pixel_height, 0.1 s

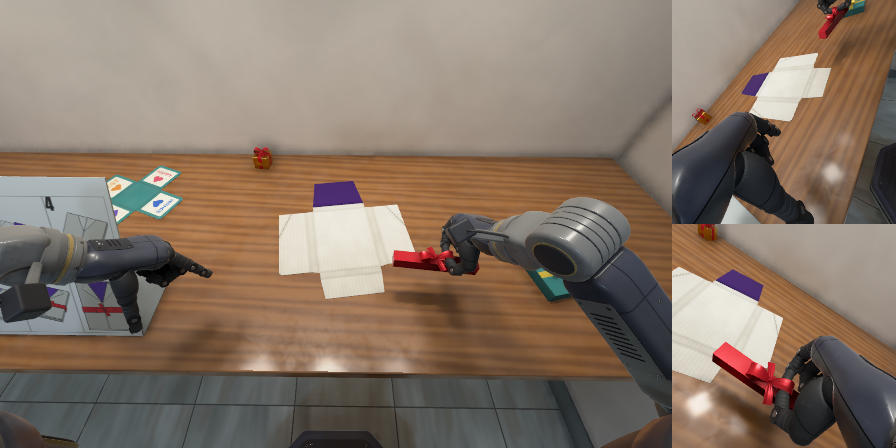R 201 443 305, -17 99 -1, 0 1 100, 2, tips 18 34 106, 18 57 108, 6 45 63, -10 43 56, -22 42 51. L -249 413 216, 14 98 -12, -65 0 -76, 72, tips 15 12 123, 15 -106 124, 6 -43 75, -10 -40 66, -21 -39 60. Base. Head 0 48. Camera 564, 0 75 66, 100 0 0

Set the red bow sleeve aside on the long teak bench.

R448261124501500500498t501509496i503489494m500500500r500500500l501499501 L171299155501500500499t500500500i500500500m500500500r500500500l500500500 B461489498 E501500
